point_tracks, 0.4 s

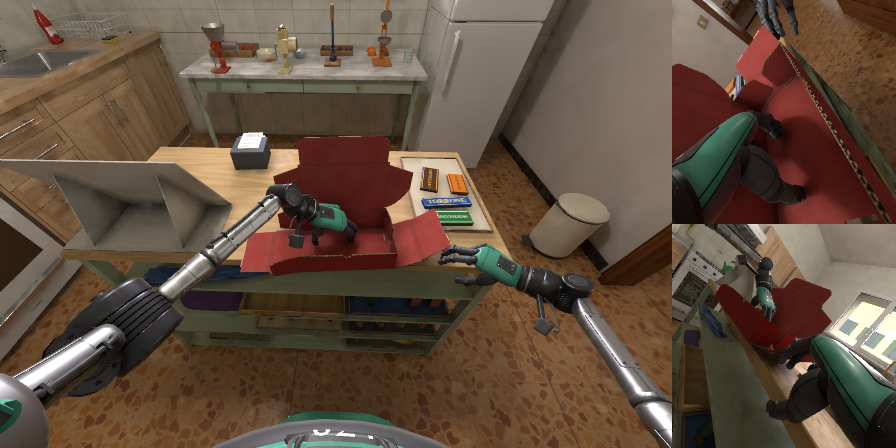R 291 114 645, -52 24 82, -62 -76 -17, 55, tips 15 11 125, 24 81 126, 6 81 125, -10 40 66, -21 39 60. L -8 45 718, -1 53 85, -99 10 -8, 81, tips 15 1 124, 21 -95 125, 7 -94 125, -10 -41 66, -22 -39 60. Base. Head 2 45. Camera 1394, 0 -68 -73
0: (501.7, 263.3, 0.546)
1: (459.4, 279.6, 0.651)
2: (443.0, 257.7, 0.638)
3: (0.015, 0.011, 0.125)
4: (0.024, 0.081, 0.126)
5: (0.006, 0.081, 0.125)
6: (-0.010, 0.040, 0.066)
7: (-0.021, 0.039, 0.060)
10: (332.2, 215.0, 0.617)
11: (314.2, 241.1, 0.714)
12: (350.1, 237.2, 0.722)
13: (0.015, 0.001, 0.124)
14: (0.021, -0.095, 0.125)
15: (0.007, -0.094, 0.125)
16: (-0.010, -0.041, 0.066)
17: (-0.022, -0.039, 0.060)
base: (0.000, 0.000, 0.000)
head: (0.038, 0.785)

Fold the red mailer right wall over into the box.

0: (492.1, 233.1, 0.533)
1: (454.6, 260.5, 0.632)
2: (433.1, 240.8, 0.620)
5: (0.005, 0.084, 0.126)
10: (330.8, 220.3, 0.628)
11: (315.8, 245.3, 0.725)
12: (345.7, 242.4, 0.732)
13: (0.016, -0.004, 0.125)
14: (0.026, -0.088, 0.126)
17: (-0.021, -0.039, 0.059)
head: (0.035, 0.784)
